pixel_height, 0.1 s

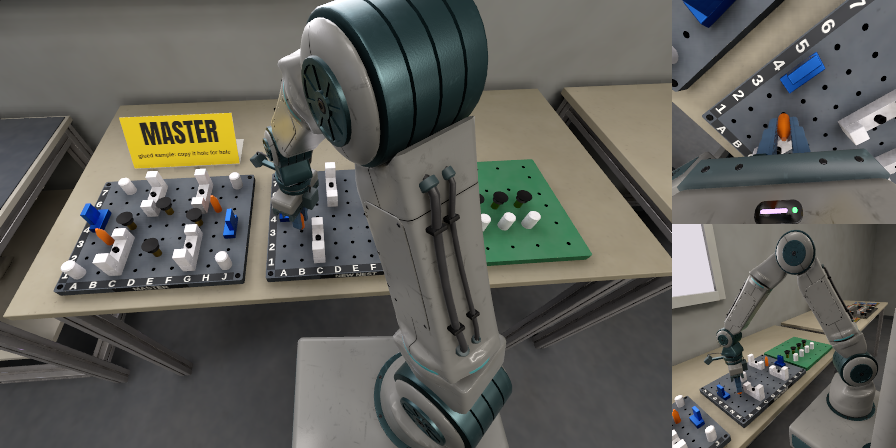R -82 580 426, 0 100 0, 44 0 90, 17. Base. Head -1 54. Camera 646, 0 81 58, 100 0 0

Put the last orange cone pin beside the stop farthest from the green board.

R299220062500500500483 B500500500 E499500
